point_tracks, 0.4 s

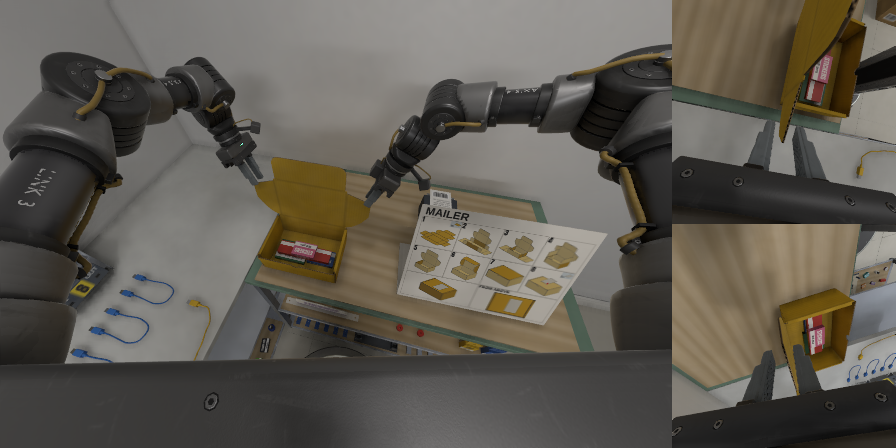R 96 -71 641, -40 56 73, -24 70 -67, 24. L -246 -141 691, 33 71 62, -24 70 -67, 24. Base. Head -1 54. Camera 712, 0 -58 -81
0: (393.1, 167.1, 0.553)
1: (369.5, 193.4, 0.655)
2: (367.4, 203.1, 0.626)
10: (231.1, 140.8, 0.616)
11: (251.8, 181.3, 0.676)
12: (258.6, 173.3, 0.705)
base: (0.000, 0.000, 0.000)
head: (-0.020, 0.951)

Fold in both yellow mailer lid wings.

0: (392.3, 167.1, 0.552)
1: (368.8, 193.4, 0.655)
2: (366.6, 203.1, 0.625)
10: (230.6, 140.8, 0.616)
11: (251.4, 181.3, 0.676)
12: (258.2, 173.3, 0.705)
